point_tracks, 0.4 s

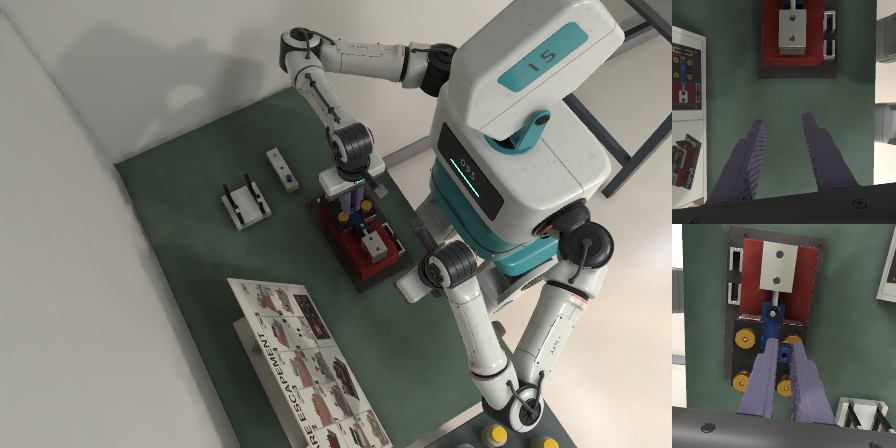R 33 -40 1249, 1 42 91, -88 43 -19, 14. L 149 118 1140, -16 21 96, 80 -55 25, 40. Base. Camera 2118, -1 -42 -91
0: (350.8, 179.0, 1.140)
1: (356.3, 202.0, 1.252)
2: (343.2, 208.3, 1.245)
10: (425.4, 273.2, 1.024)
11: (418.2, 272.1, 1.148)
12: (396.1, 288.9, 1.133)
base: (0.000, 0.000, 0.000)

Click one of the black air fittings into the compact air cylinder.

0: (376.6, 206.5, 1.121)
1: (377.5, 228.5, 1.232)
2: (369.8, 232.6, 1.228)
10: (425.5, 273.3, 1.024)
11: (418.2, 272.1, 1.148)
12: (396.1, 288.9, 1.133)
